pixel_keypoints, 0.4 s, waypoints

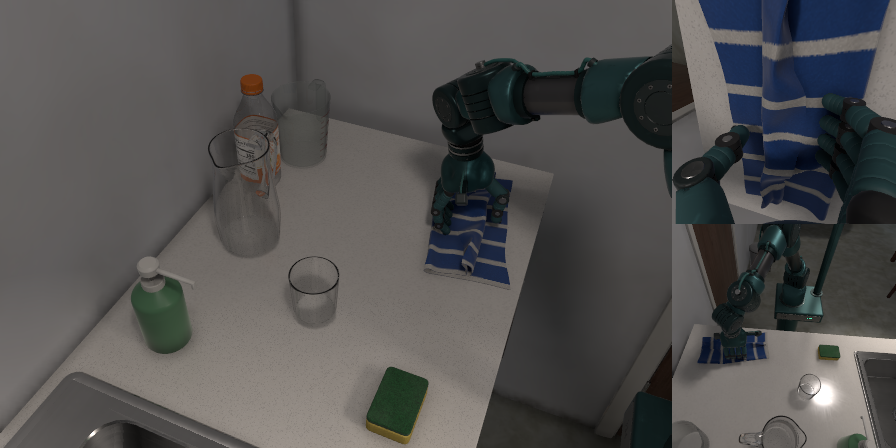R 253 -17 1171, 20 74 64, -95 -1 30, 71, tips 0 -46 145, 35 43 146, 12 44 146, -12 44 146, -35 43 147. Camera 818, 0 -73 -69

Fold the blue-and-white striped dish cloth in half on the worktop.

R654419487683496487630496488t500499499i500501500m500500500r500501500l500502500
